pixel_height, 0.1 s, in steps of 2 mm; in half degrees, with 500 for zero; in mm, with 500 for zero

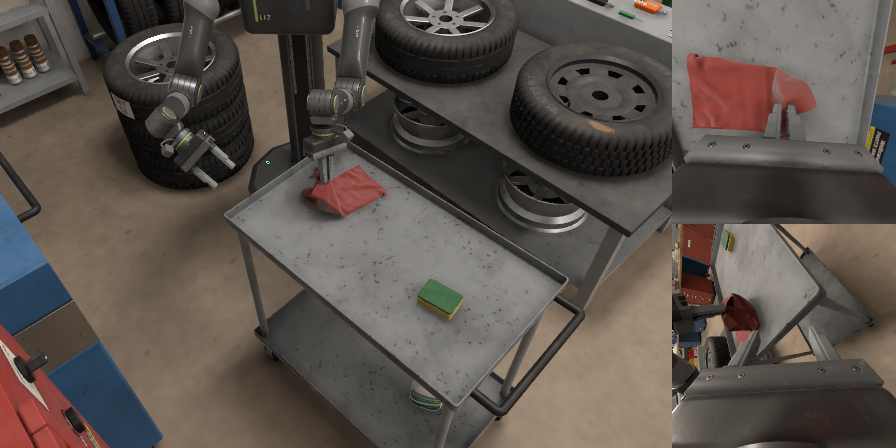R -347 1113 1156, 71 62 -34, -70 68 -22, 70. L -57 1107 1131, 1 95 -30, -78 -18 -60, 8. Camera 2001, -2 76 66, 100 3 0

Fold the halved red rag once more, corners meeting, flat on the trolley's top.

R221173444500500500500 L333172448495501508499
